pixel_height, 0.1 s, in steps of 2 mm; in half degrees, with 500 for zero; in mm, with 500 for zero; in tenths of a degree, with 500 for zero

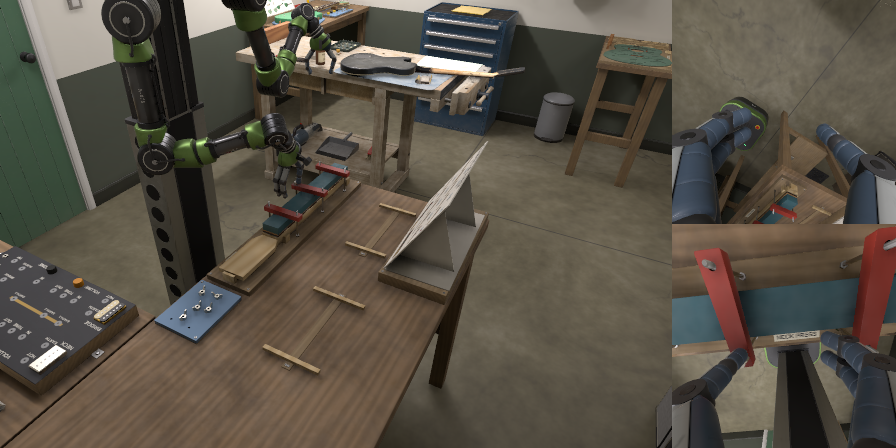R -135 805 1369, 0 100 -1, -49 -1 -87, 81, tips 0 -50 146, 12 48 147, -12 48 147. L -55 640 2074, 0 100 0, 100 0 2, 71, tips 0 45 145, 12 -43 146, -12 -44 146. Base. Camera 1787, 1 57 82, 100 -2 0

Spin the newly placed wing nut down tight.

R287186491500500500495t500505501i500499499m500500500 L319069574t500501499i500500500m500500500 B500500500
